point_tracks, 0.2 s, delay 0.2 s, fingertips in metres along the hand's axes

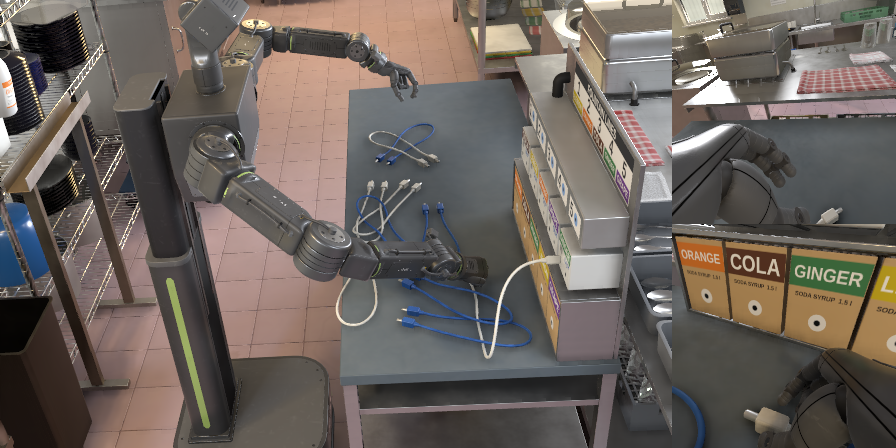R 317 118 1866, 4 36 93, 99 -11 -1, 16, tips 13 19 105, 13 60 105, 5 37 62, -8 34 56, -18 33 50. L 208 -373 2294, 31 94 10, -88 33 -35, 27, tips 13 -19 105, 20 -59 105, 5 -59 105, -8 -34 56, -18 -33 50. Base. Camera 1178, -9 -83 -55
0: (474.9, 256.7, 1.754)
1: (461.2, 273.6, 1.866)
2: (476.4, 271.9, 1.866)
3 thumb: (0.013, 0.019, 0.105)
4 index: (0.013, 0.060, 0.105)
5 middle: (0.005, 0.037, 0.062)
6 ring: (-0.008, 0.034, 0.056)
7 little: (-0.018, 0.033, 0.050)
10: (393.7, 55.2, 2.282)
11: (399.5, 97.2, 2.286)
12: (413.2, 92.8, 2.302)
13 thumb: (0.013, -0.019, 0.105)
14 index: (0.020, -0.059, 0.105)
15 middle: (0.005, -0.059, 0.105)
16 ring: (-0.008, -0.034, 0.056)
17 little: (-0.018, -0.033, 0.050)
base: (0.000, 0.000, 0.000)

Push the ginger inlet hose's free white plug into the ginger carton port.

0: (474.4, 257.5, 1.757)
1: (460.9, 274.4, 1.869)
2: (475.9, 272.7, 1.869)
3 thumb: (0.013, 0.020, 0.105)
4 index: (0.013, 0.059, 0.105)
15 middle: (0.005, -0.058, 0.105)
16 ring: (-0.009, -0.034, 0.056)
17 little: (-0.017, -0.033, 0.050)
